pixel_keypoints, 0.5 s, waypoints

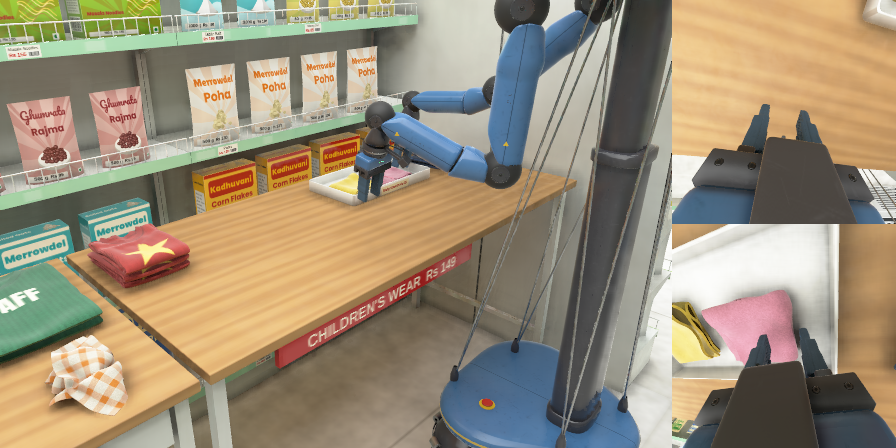R 233 -218 2017, -16 94 29, 73 -8 68, 43. L 89 -83 1503, -9 82 57, 71 -35 61, 40. Base. Camera 1454, -1 -92 -40

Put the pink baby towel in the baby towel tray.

R561346448550398459561394460 L537394500 B500500500
